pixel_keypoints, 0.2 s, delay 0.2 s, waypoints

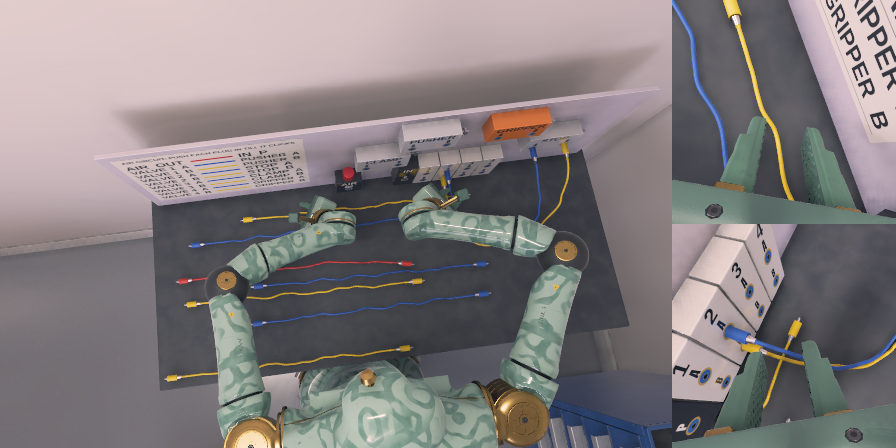R 290 -65 1183, 53 -28 80, 65 74 -17, 30. L -94 -31 1274, -49 -20 85, 40 -92 1, 30. Base. Camera 1305, 0 -23 -97

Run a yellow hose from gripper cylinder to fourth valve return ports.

R575466541593448535602474534 L469478509444468503441495497 B500501500
